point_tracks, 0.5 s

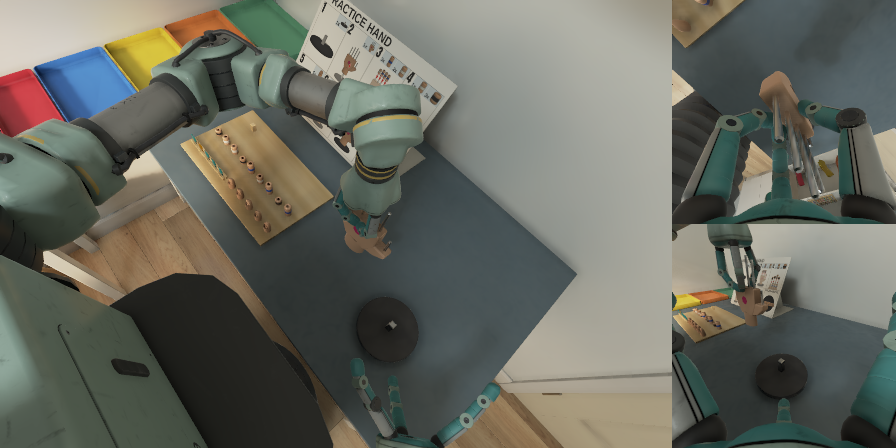R 118 223 497, 16 -87 48, 79 40 46, 142, tips 0 -109 127, 96 55 129, -96 55 129. L 48 -8 586, -5 48 88, 74 -57 35, 18, tips 0 26 147, 5 -11 141, -7 -11 141. Base. Camera 690, 11 -46 -88
0: (407.6, 462.6, 0.440)
1: (372.9, 356.9, 0.459)
2: (445.1, 377.2, 0.534)
3: (0.000, -0.109, 0.127)
4: (0.096, 0.055, 0.129)
5: (-0.096, 0.055, 0.129)
10: (371.2, 179.4, 0.480)
11: (368.9, 212.9, 0.592)
12: (353.9, 224.7, 0.579)
13: (0.000, 0.026, 0.147)
14: (0.005, -0.011, 0.141)
15: (-0.007, -0.011, 0.141)
base: (0.000, 0.000, 0.000)

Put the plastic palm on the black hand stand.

0: (407.9, 463.1, 0.439)
1: (373.1, 357.2, 0.459)
2: (445.3, 377.5, 0.534)
4: (0.095, 0.055, 0.129)
5: (-0.095, 0.055, 0.129)
10: (404.2, 237.3, 0.446)
11: (392.4, 264.0, 0.555)
12: (383.1, 272.4, 0.547)
13: (0.000, 0.002, 0.136)
14: (-0.005, 0.003, 0.132)
15: (0.003, 0.002, 0.133)
